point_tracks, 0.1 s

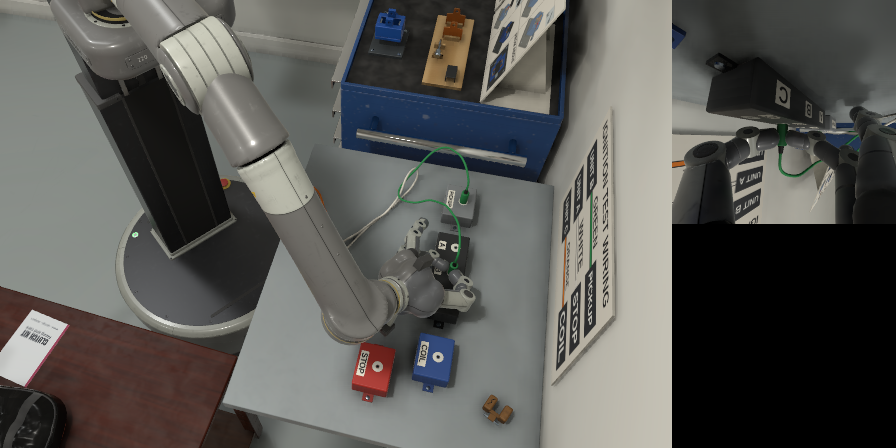R 206 81 1055, 65 -17 74, -66 -61 44, 7, tips 0 -18 159, 30 95 177, 0 12 161, -30 94 177. Base. Camera 976, -2 -55 -83
0: (412.5, 284.5, 0.966)
1: (454.9, 273.0, 1.049)
2: (444.0, 263.5, 1.061)
3: (0.000, -0.018, 0.159)
4: (0.030, 0.095, 0.177)
5: (0.000, 0.012, 0.161)
6: (-0.030, 0.094, 0.177)
base: (0.000, 0.000, 0.000)

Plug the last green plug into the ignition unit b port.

0: (412.4, 284.5, 0.966)
1: (455.4, 273.4, 1.048)
2: (443.6, 263.2, 1.061)
3: (0.000, -0.020, 0.159)
4: (0.030, 0.094, 0.176)
5: (0.000, 0.014, 0.161)
6: (-0.030, 0.093, 0.177)
